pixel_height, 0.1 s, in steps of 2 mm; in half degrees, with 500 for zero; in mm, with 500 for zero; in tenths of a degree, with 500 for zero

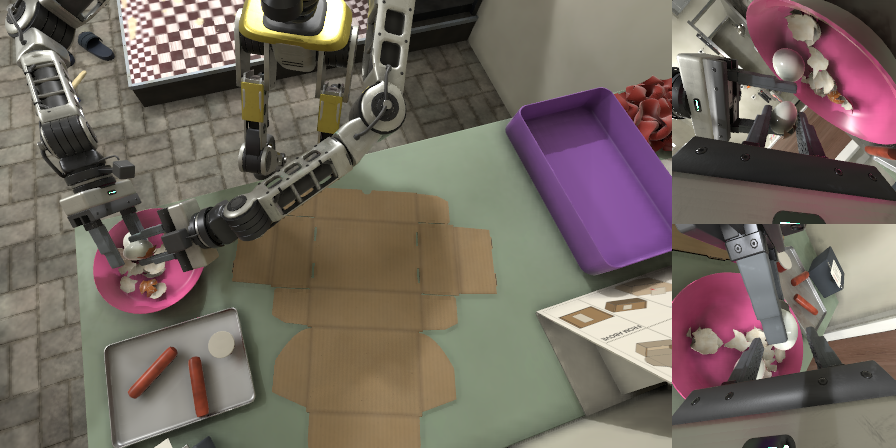R -339 619 172, 35 54 -77, -17 -77 -62, 60. L -313 610 177, -92 35 -17, 33 50 -80, 33. Base. Camera 1498, 4 94 35, 100 -4 0

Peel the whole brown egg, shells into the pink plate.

R129251440500500500500 L142248444500500500499 B500500500
